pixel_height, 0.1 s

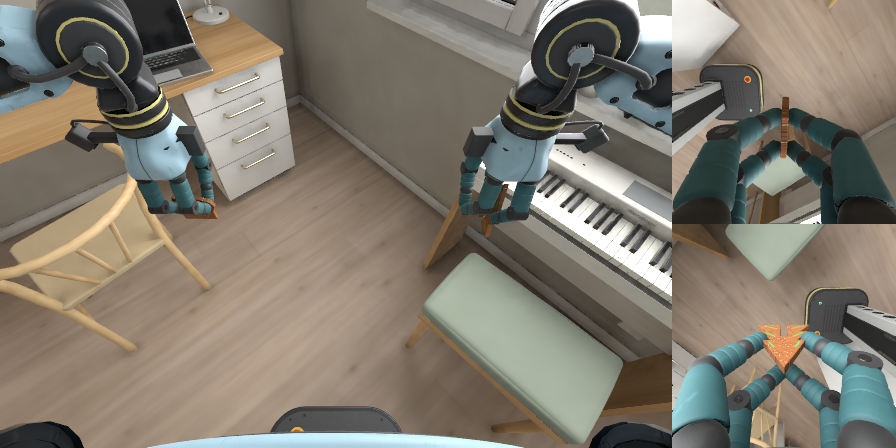R 200 339 272, 0 100 0, 0 0 -100, 29, tips 19 -22 130, 19 23 131, -19 7 131, -19 -4 131. L -201 340 275, 0 100 0, 0 0 100, 0, tips 19 9 130, 19 -8 130, -19 -9 131, -19 8 131. Base. Head 0 55. Camera 580, 0 82 57, 100 0 0

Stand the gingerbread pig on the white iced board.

R479202241500500500486t500507498i500487496m500487494r500514493 L192200240500500500501t500489495i500517491m500518491r500481490 B448462527
